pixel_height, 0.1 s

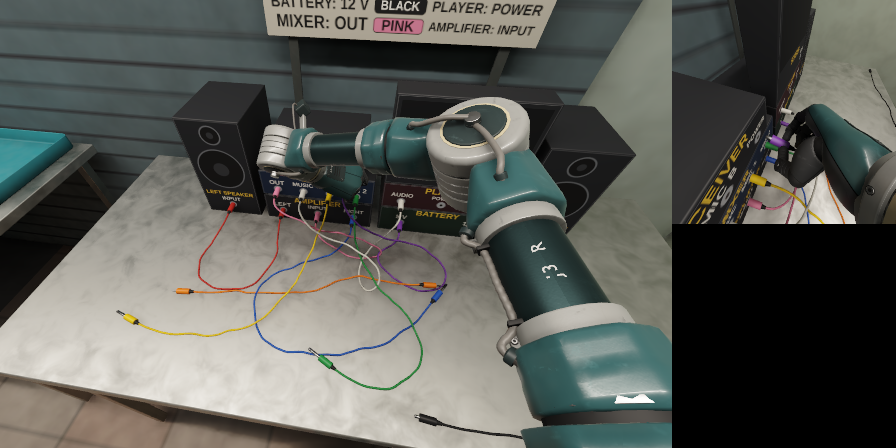R 24 466 540, 8 86 51, 99 0 -15, 2, tips 17 35 106, 18 58 108, 7 45 63, -10 43 56, -22 42 50. Base. Camera 651, 0 74 67, 100 0 0

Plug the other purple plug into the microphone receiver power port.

R345185183497500501499t501505497i501494496m500500500r500500500l500500500 B500500500
